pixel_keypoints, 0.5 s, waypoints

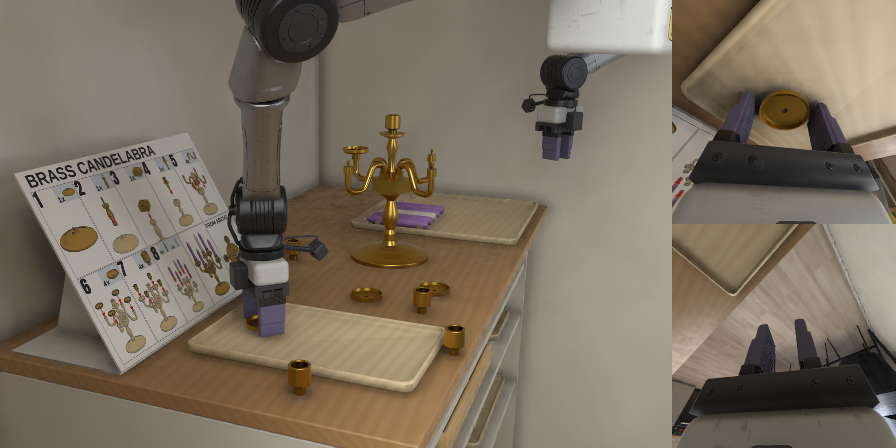R 480 -154 1618, -1 96 26, 79 -15 59, 28. L -112 145 1147, -1 96 27, 40 25 -88, 67. Base. Camera 1321, 1 -97 -26

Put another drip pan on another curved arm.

R723311500711395500724392500 L426528500434650509421628492 B500500500
